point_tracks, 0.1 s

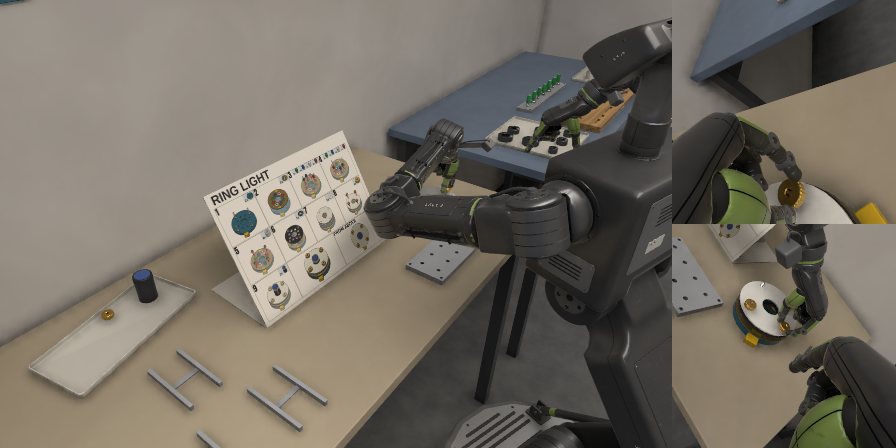R 547 -187 1297, 1 84 54, -98 -10 18, 72, tips 15 -12 123, 15 105 124, 7 44 75, -10 40 67, -21 39 59. L 310 -107 1422, 2 83 55, -22 54 -81, 5, tips 5 -32 125, 25 -60 125, 7 -45 72, -10 -41 65, -22 -40 58. Base. Camera 1614, -2 -83 -55
0: (562.0, 103.5, 1.231)
1: (570.3, 150.7, 1.289)
2: (532.2, 147.9, 1.305)
3: (0.015, -0.012, 0.123)
4: (0.015, 0.105, 0.124)
5: (0.007, 0.044, 0.075)
6: (-0.010, 0.040, 0.067)
7: (-0.021, 0.039, 0.059)
10: (451.0, 144.8, 1.356)
11: (446.3, 186.7, 1.412)
12: (446.7, 182.3, 1.432)
13: (0.005, -0.032, 0.125)
14: (0.025, -0.060, 0.125)
15: (0.007, -0.045, 0.072)
16: (-0.010, -0.041, 0.065)
17: (-0.022, -0.040, 0.058)
base: (0.000, 0.000, 0.000)

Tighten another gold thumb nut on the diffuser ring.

0: (561.9, 103.5, 1.232)
1: (570.2, 150.6, 1.289)
2: (532.1, 147.9, 1.305)
3: (0.016, -0.012, 0.123)
4: (0.015, 0.106, 0.124)
10: (450.8, 144.8, 1.357)
11: (446.2, 186.1, 1.415)
12: (446.5, 182.7, 1.431)
13: (0.003, -0.040, 0.124)
14: (0.027, -0.055, 0.124)
17: (-0.021, -0.040, 0.058)
